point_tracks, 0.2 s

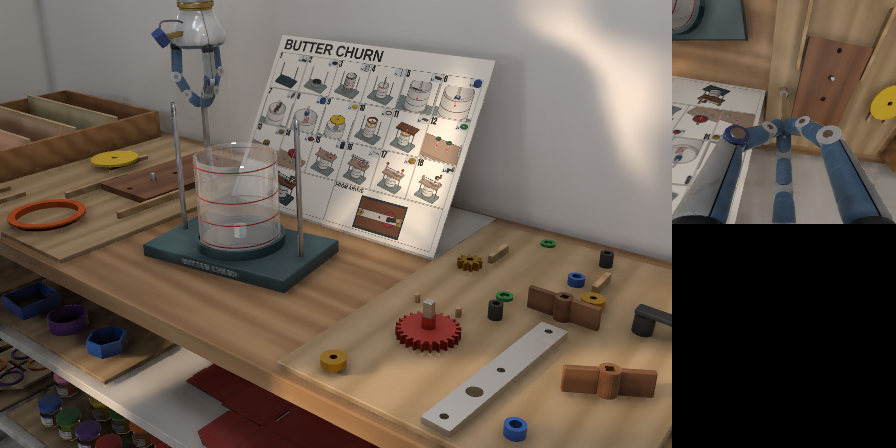R -227 -215 1272, 1 92 39, -51 -33 80, 1, tips 0 -8 146, 8 3 146, -9 5 146. Base. Camera 475, -1 -92 -39
0: (196.3, 25.5, 1.225)
1: (204.5, 98.6, 1.264)
2: (199.9, 96.1, 1.281)
3: (0.000, -0.008, 0.146)
4: (0.008, 0.003, 0.146)
5: (-0.009, 0.005, 0.146)
base: (0.000, 0.000, 0.000)

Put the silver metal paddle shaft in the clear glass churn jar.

0: (195.8, 20.1, 1.222)
1: (204.5, 93.7, 1.259)
2: (199.2, 90.9, 1.279)
3: (0.000, 0.007, 0.137)
4: (-0.011, -0.007, 0.133)
5: (0.011, -0.007, 0.132)
